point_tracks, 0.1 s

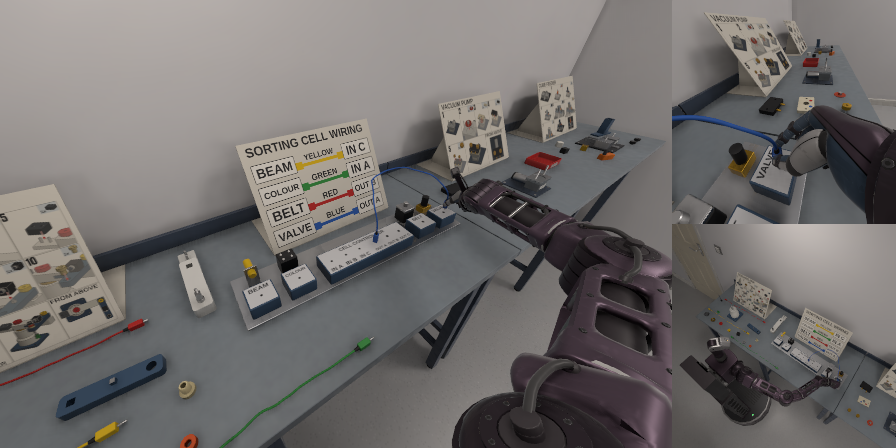R 336 -65 758, -37 21 90, 85 -32 42, 1, tips 10 30 104, 18 48 106, 5 38 53, -8 36 47, -18 35 42. Base. Head -30 38. Camera 504, 0 -79 -62
0: (483.8, 187.8, 0.650)
1: (445.2, 202.1, 0.754)
2: (449.8, 200.2, 0.763)
3: (0.010, 0.030, 0.104)
4: (0.018, 0.048, 0.106)
5: (0.005, 0.038, 0.053)
6: (-0.008, 0.036, 0.047)
7: (-0.018, 0.035, 0.042)
base: (0.000, 0.000, 0.000)
head: (-0.529, 0.666)

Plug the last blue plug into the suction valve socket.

0: (483.1, 188.9, 0.654)
1: (444.9, 203.4, 0.758)
2: (449.3, 201.5, 0.766)
3: (0.017, 0.047, 0.097)
4: (0.017, 0.030, 0.097)
5: (0.005, 0.037, 0.053)
6: (-0.009, 0.036, 0.047)
